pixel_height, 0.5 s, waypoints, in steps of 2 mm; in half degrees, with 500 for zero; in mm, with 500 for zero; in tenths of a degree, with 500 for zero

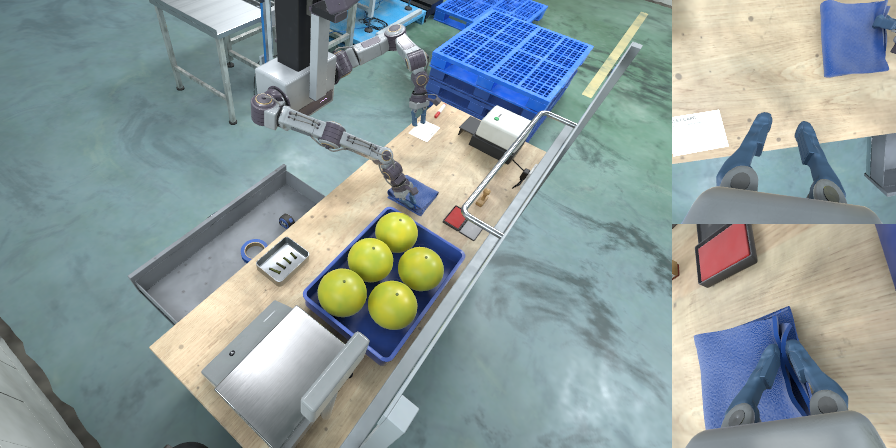R 393 1139 1016, 57 79 -22, -59 21 -78, 5. L 426 972 1333, 18 94 -30, -86 0 -51, 27. Base. Camera 2069, 6 79 62, 100 -7 0

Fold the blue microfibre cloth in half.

R413202469500494500501 L418121548 B500500500
